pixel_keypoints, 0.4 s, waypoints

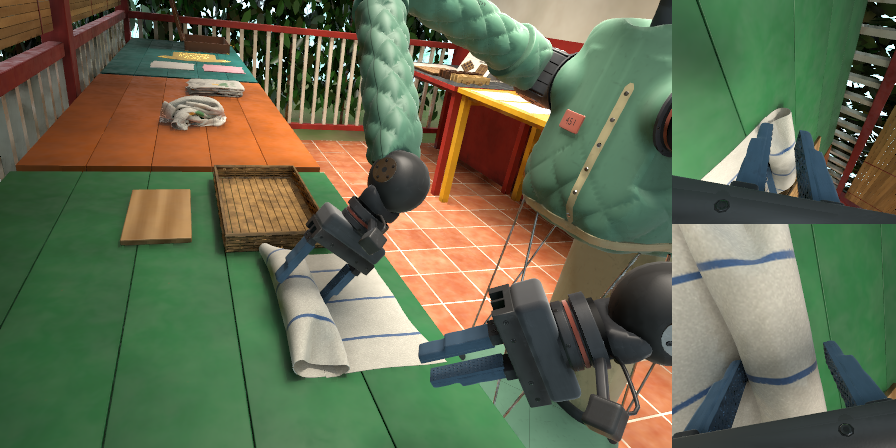R -48 92 684, -66 73 17, -70 -52 -49, 71. L 103 143 468, -87 32 37, -43 -85 -29, 22. Camera 1226, 11 -89 -44

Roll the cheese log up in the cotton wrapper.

R512493486493605500438568495 L721666500
